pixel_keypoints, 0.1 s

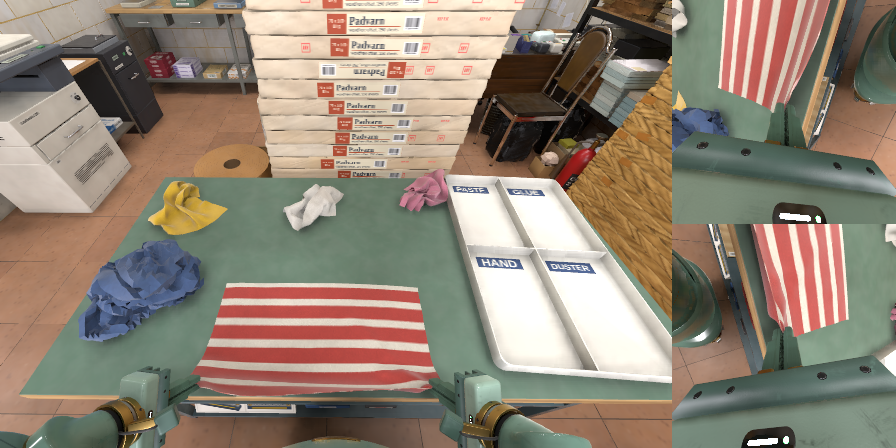R 187 302 507, -31 12 94, 0 -99 13, 3. L -270 298 511, 25 13 96, 0 99 -13, 2. Base. Head 0 48. Camera 1458, 0 -67 -74

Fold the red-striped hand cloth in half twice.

R654767495601734493600720494 L293759498354728495355714496 B500500500 E500500
